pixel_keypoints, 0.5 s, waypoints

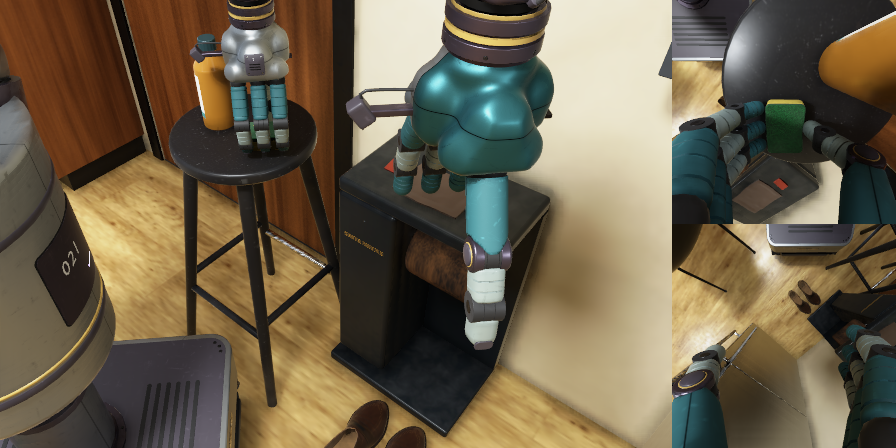R 133 17 643, 1 73 68, -9 -68 73, 202, tips 0 -119 232, 37 116 235, 0 116 235, -37 116 235. L -150 -201 1193, 1 73 68, -9 -68 73, 64, tips 0 48 232, 37 -45 235, 0 -45 235, -37 -45 234. Camera 781, -1 -73 -68

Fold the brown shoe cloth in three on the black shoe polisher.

R636395493646642493598433494t500500500i500500500m500500500r500500500 L423273494429333498428370492t500505500i500494500m500494500r500494500
